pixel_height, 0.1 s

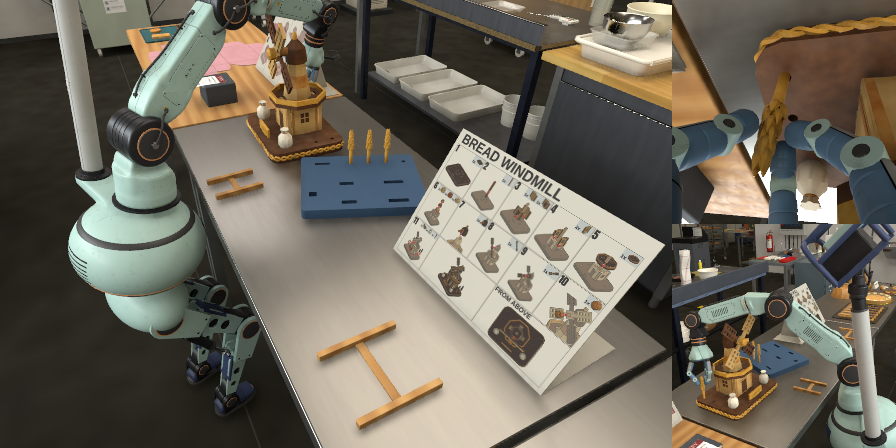R -112 580 1483, -28 96 8, -25 1 -97, 15, tips 0 -27 147, 8 5 147, -8 4 148. Base. Camera 690, 0 61 79, 100 0 0

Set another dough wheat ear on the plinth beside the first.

R301086110500500500502t500499500i500500500m499501500 B500500500
